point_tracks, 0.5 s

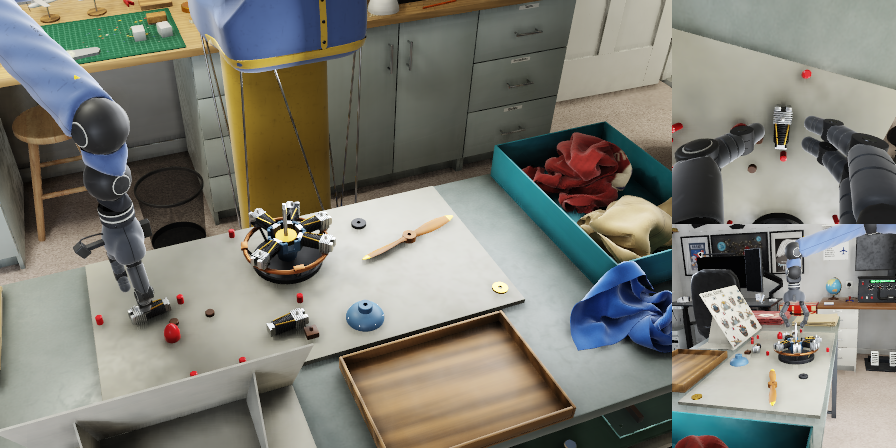R -376 128 1348, 2 78 63, -51 -53 68, 50, tips 0 -37 176, 15 36 178, -15 35 178. Base. Camera 1014, -1 -78 -62
0: (124.0, 242.4, 1.273)
1: (142.8, 301.9, 1.324)
2: (131.0, 279.7, 1.372)
3: (0.000, -0.037, 0.176)
4: (0.015, 0.036, 0.178)
5: (-0.015, 0.035, 0.178)
base: (0.000, 0.000, 0.000)

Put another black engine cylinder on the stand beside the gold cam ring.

0: (124.1, 245.1, 1.275)
1: (142.7, 304.6, 1.326)
2: (131.0, 282.5, 1.374)
